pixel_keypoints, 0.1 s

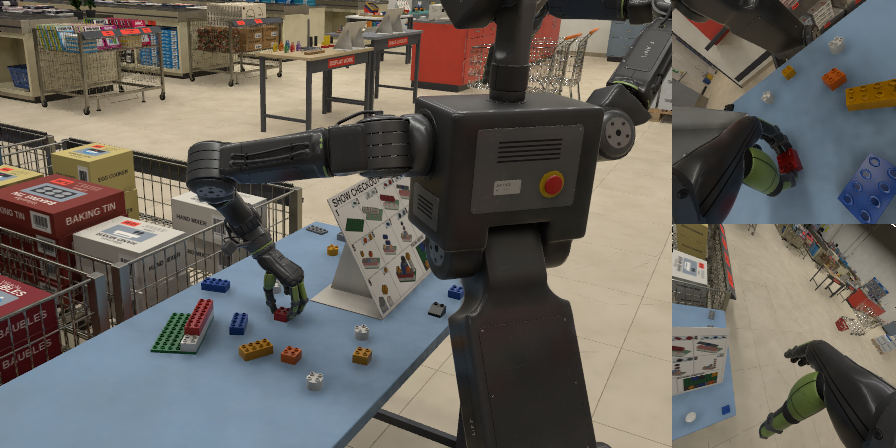R 401 -346 1675, -2 94 35, -29 -34 90, 96, tips 15 -12 123, 21 106 124, 4 106 125, -13 107 122, -28 104 102. L -119 196 1544, -2 94 34, -92 -15 35, 29, tips 15 -24 124, 24 -67 126, 6 -68 126, -10 -40 66, -21 -39 60. Base. Camera 748, 2 -94 -35

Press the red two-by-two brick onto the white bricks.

R666214500 L447555500441625498454629502t501491498i499505498m500503498r500500499l500500500 B500500500
